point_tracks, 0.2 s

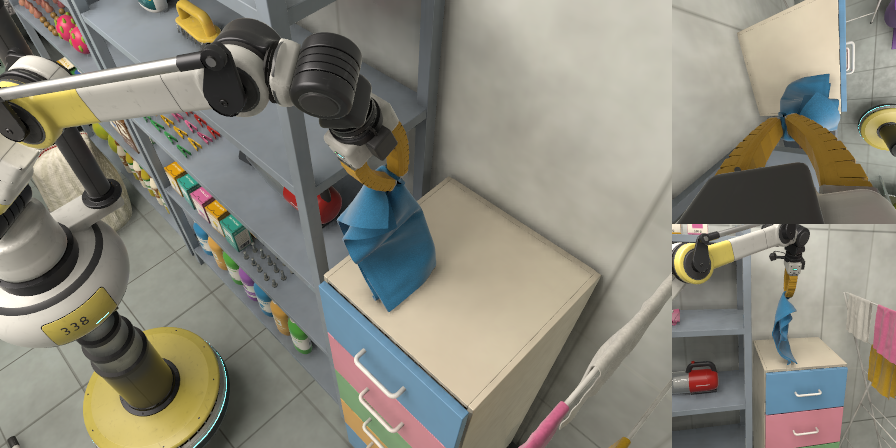R 87 -73 828, 37 35 86, -65 76 -3, 5. Camera 1927, -8 -63 -78
0: (366.1, 137.0, 0.725)
1: (397.1, 169.1, 0.828)
2: (386.4, 181.6, 0.827)

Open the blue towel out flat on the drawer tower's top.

0: (358.1, 126.2, 0.717)
1: (389.0, 156.4, 0.823)
2: (378.0, 169.7, 0.823)
